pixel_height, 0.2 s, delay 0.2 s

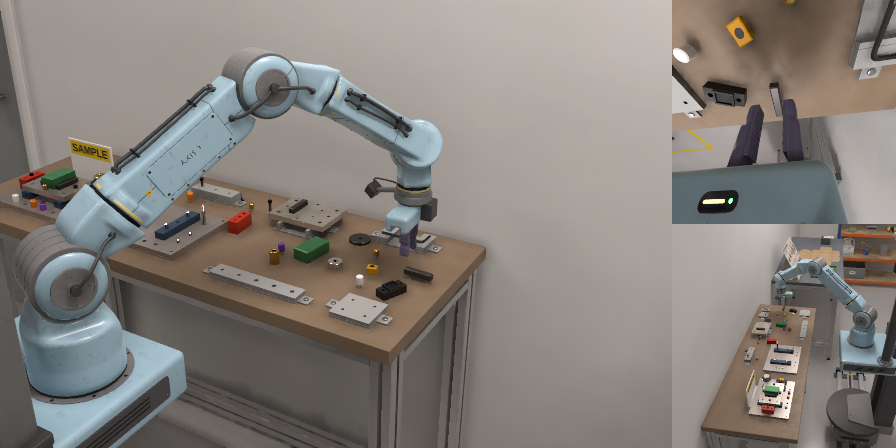R 138 677 1321, -1 100 0, 46 0 89, 24. Base. Camera 743, 0 43 90, 100 0 0

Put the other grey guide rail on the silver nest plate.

R419254049500509499500
